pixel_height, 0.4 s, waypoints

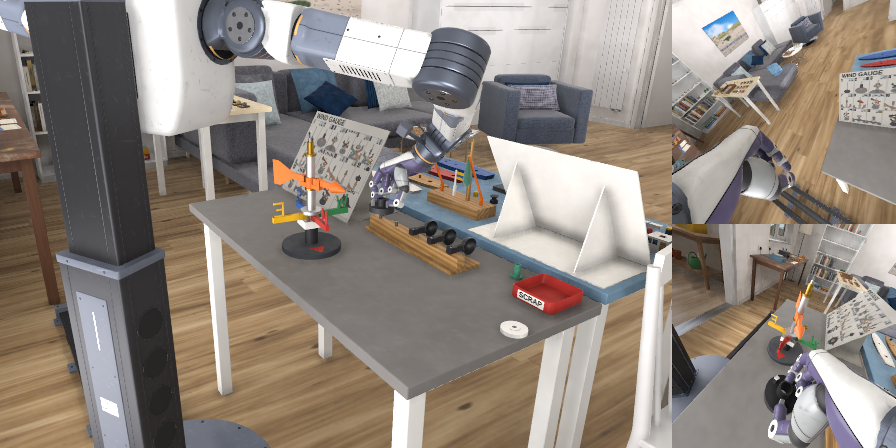R 107 406 1175, -29 94 -20, -56 1 83, 18, tips 17 24 107, 17 68 108, 7 45 63, -10 42 56, -22 41 51. L -520 86 1606, 14 99 -2, -13 0 -99, 0, tips 15 -38 125, 16 -56 126, 6 -44 74, -10 -40 66, -22 -39 59. Base. Camera 598, 0 36 93, 100 0 0

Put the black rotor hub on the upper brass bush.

R346158274501504502485t500506498i501491497m500500500r500499500l501499501 L146042513500500500501t499500500i500500500m500500500r500500499l500500500 B500500500
